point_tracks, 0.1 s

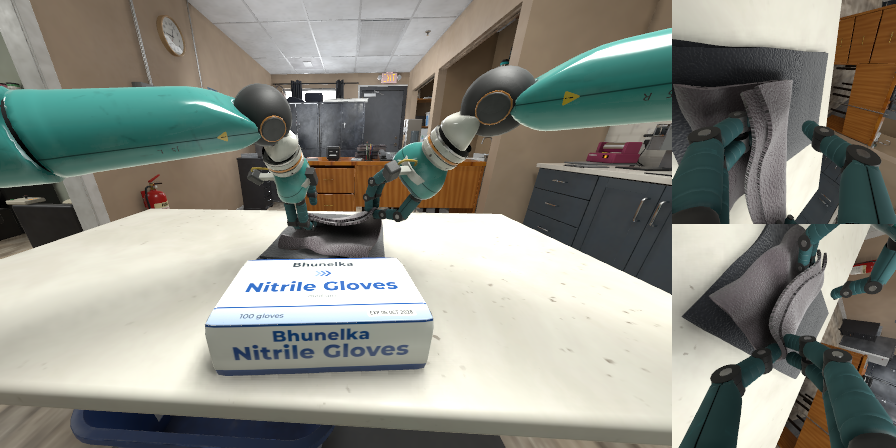R 79 -32 439, -46 46 76, -45 -86 25, 2, tips 0 -11 147, 12 6 147, -12 9 148. L -57 -29 492, 15 47 87, 17 -88 45, 40, tips 0 29 145, 12 -28 147, -12 -28 147. Head 3 20. Camera 1069, 0 -94 -34
0: (421.4, 166.6, 0.347)
1: (378.3, 211.4, 0.436)
2: (372.8, 202.0, 0.441)
3: (0.000, -0.011, 0.147)
4: (0.012, 0.006, 0.147)
5: (-0.012, 0.009, 0.148)
10: (291.3, 173.9, 0.387)
11: (311.9, 198.6, 0.505)
12: (305.9, 222.0, 0.478)
13: (0.000, 0.029, 0.145)
14: (0.012, -0.028, 0.147)
15: (-0.012, -0.028, 0.147)
head: (0.052, 0.350)

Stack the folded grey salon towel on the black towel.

0: (421.5, 166.5, 0.347)
1: (378.0, 210.9, 0.436)
2: (373.0, 202.4, 0.441)
3: (0.000, 0.007, 0.138)
4: (0.012, -0.005, 0.142)
5: (-0.012, -0.004, 0.142)
10: (290.5, 175.7, 0.386)
11: (310.9, 201.7, 0.501)
12: (305.8, 221.8, 0.479)
13: (0.000, 0.024, 0.145)
14: (0.012, -0.023, 0.147)
15: (-0.012, -0.023, 0.147)
